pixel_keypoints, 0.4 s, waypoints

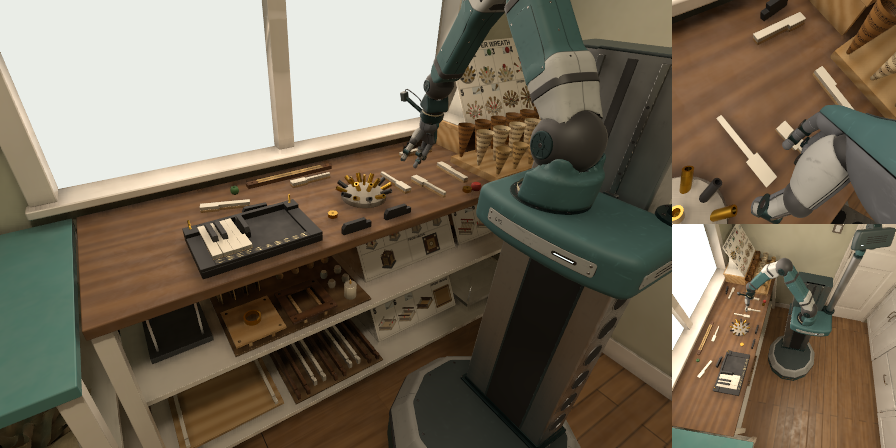R 227 -192 1196, -50 83 24, 58 12 80, 45, tips 15 6 124, 15 88 125, 7 43 74. Base. Camera 574, 0 -84 -54

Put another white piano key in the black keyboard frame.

R586350498571408502572406503t500500500i500500500m500500500 B500500500
